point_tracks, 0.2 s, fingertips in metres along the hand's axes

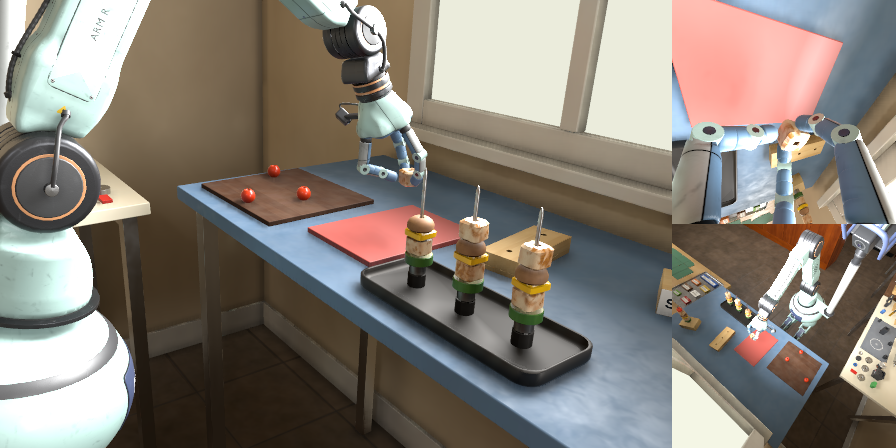R 113 -81 1058, 34 84 43, 90 -43 12, 26, tips 0 -16 133, 21 12 147, -20 12 148. Base. Camera 405, 3 -94 -35
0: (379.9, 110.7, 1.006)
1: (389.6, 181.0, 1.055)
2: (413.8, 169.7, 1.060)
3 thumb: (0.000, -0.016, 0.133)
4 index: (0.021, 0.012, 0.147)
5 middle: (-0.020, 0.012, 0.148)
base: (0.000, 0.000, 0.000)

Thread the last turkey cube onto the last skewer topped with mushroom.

0: (383.3, 98.3, 0.953)
1: (396.2, 170.9, 1.004)
2: (413.0, 162.6, 1.010)
3 thumb: (0.000, -0.017, 0.132)
4 index: (0.014, 0.011, 0.145)
5 middle: (-0.013, 0.011, 0.146)
